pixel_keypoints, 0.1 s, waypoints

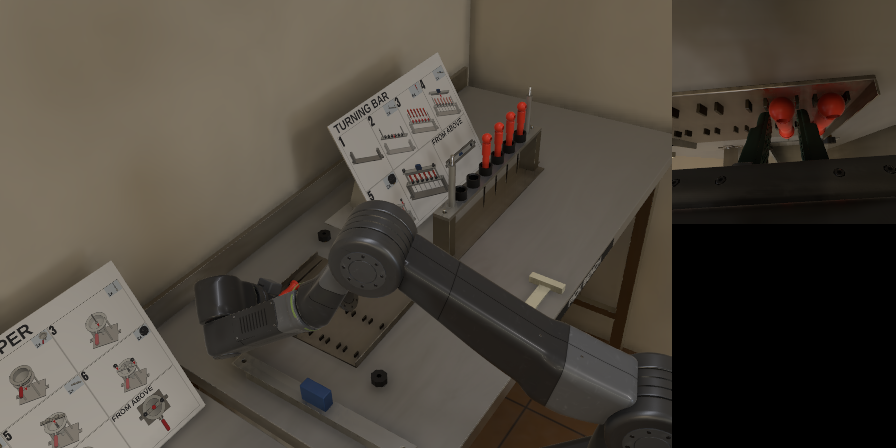R -88 164 1377, 49 17 86, -80 -30 52, 25. Base. Camera 962, -9 -80 -59

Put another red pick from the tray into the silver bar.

R419616500460627503449619497 B500500500
